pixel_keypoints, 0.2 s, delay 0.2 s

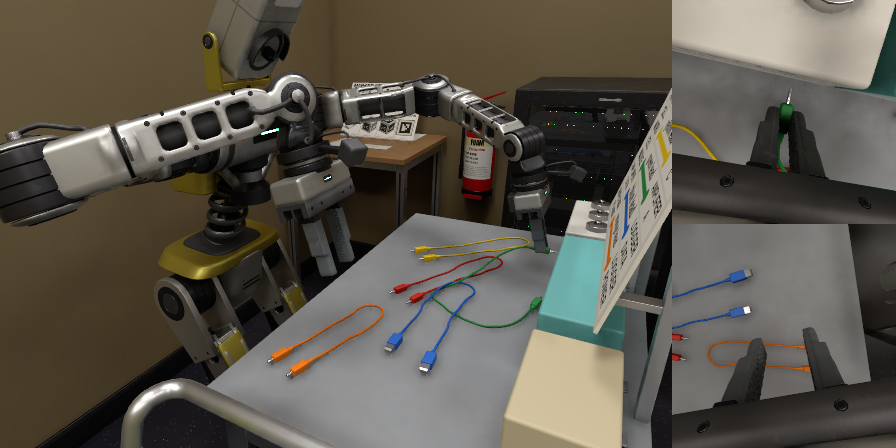R 0 46 605, 28 94 21, -51 33 -79, 36. L 414 42 933, 26 94 21, -51 32 -80, 11. Base. Camera 1292, -3 -93 -37

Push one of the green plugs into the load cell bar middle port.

R472420500510539500488564500 L693445500701532505704527495 B500500500
